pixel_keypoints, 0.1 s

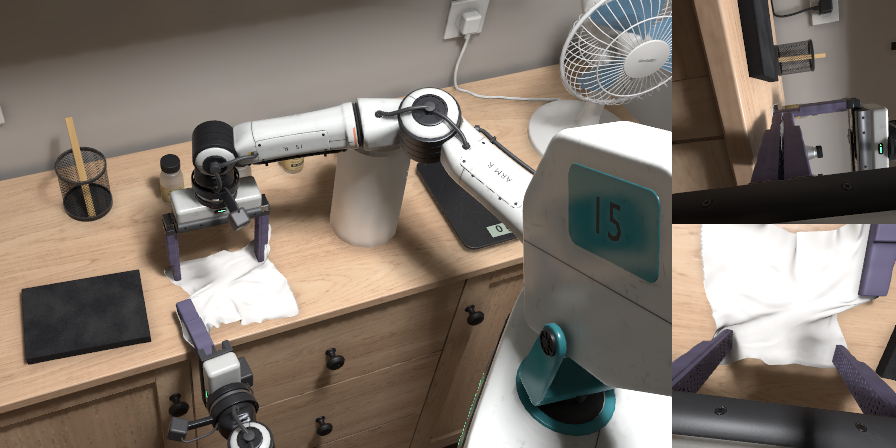R -192 61 1388, -8 65 76, -94 21 -28, 127. L -230 133 1307, -45 -67 59, 6 -68 -73, 2. Camera 1962, 9 -65 -76

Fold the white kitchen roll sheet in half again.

R380480504426541502335565505 L379718500350623501350633499
